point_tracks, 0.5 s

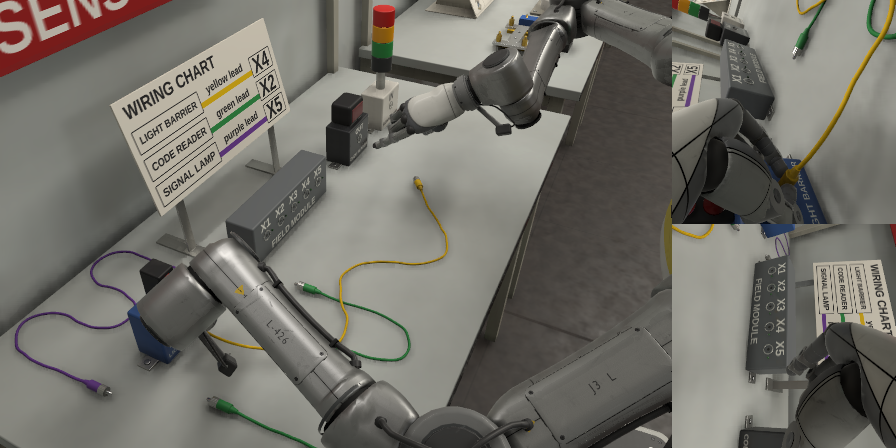R 133 -169 1173, -35 26 90, -89 22 -41, 71, tips 9 -10 133, 17 108 136, 7 47 80, -11 43 71. L -217 156 897, -47 54 70, -42 56 -71, 1, tips 18 -39 122, 19 -64 123, 7 -49 67, -11 -47 60. Camera 731, 0 -78 -62
0: (432.2, 112.1, 1.065)
1: (421.0, 134.1, 1.192)
2: (382.5, 141.6, 1.155)
3: (0.009, -0.010, 0.133)
4: (0.017, 0.108, 0.136)
5: (0.007, 0.047, 0.080)
6: (-0.011, 0.043, 0.071)
10: (218.3, 289.4, 0.813)
11: (187.9, 330.4, 0.890)
12: (196.1, 320.9, 0.905)
13: (0.018, -0.039, 0.122)
14: (0.019, -0.064, 0.123)
15: (0.007, -0.049, 0.067)
16: (-0.011, -0.047, 0.060)

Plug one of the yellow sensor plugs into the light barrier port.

0: (435.7, 121.9, 1.093)
1: (441.7, 146.3, 1.213)
2: (398.4, 150.6, 1.201)
4: (0.017, 0.112, 0.134)
10: (218.5, 289.4, 0.813)
11: (188.2, 330.3, 0.890)
12: (196.2, 321.1, 0.905)
13: (0.019, -0.049, 0.118)
14: (0.020, -0.057, 0.120)
15: (0.007, -0.048, 0.068)
16: (-0.011, -0.046, 0.061)
